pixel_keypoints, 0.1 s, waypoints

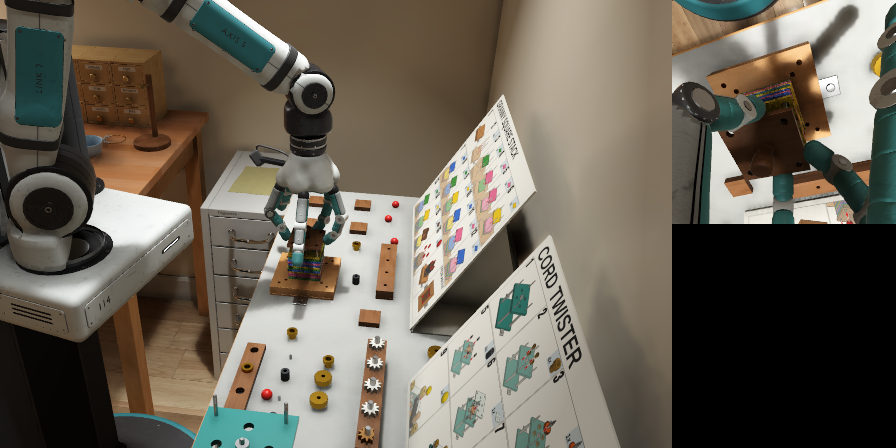R -49 13 1127, -2 89 46, 98 -7 19, 49, tips 0 -36 146, 100 -33 140, 14 19 145, -23 30 147, -100 -33 140. Base. Camera 658, 3 -87 -49

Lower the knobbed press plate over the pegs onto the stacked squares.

R471415503455513502486509500t500506498i501500500m499500500r504493498l500500500 B501500500
